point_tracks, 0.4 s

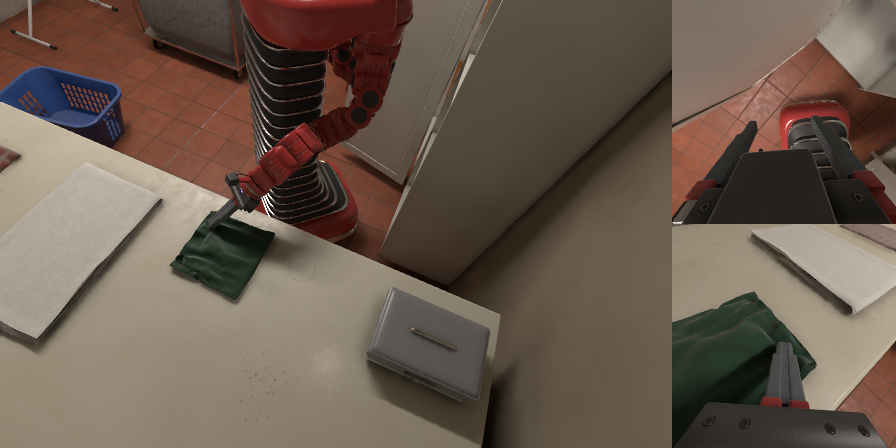R -321 -4 932, -76 59 28, -45 -79 42, 0. L 207 -650 1679, -12 52 84, 38 81 -45, 80. Camera 1750, 12 -52 -84
0: (244.3, 193.5, 0.898)
1: (214.2, 224.3, 0.927)
2: (211.8, 218.3, 0.936)
10: (384.6, 63.1, 1.578)
11: (383.2, 92.8, 1.657)
12: (374.0, 79.3, 1.701)

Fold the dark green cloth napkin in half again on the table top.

0: (246.2, 184.0, 0.887)
1: (214.9, 215.6, 0.914)
2: (212.1, 208.7, 0.923)
10: (384.6, 63.1, 1.578)
11: (383.1, 92.7, 1.657)
12: (374.0, 79.3, 1.701)
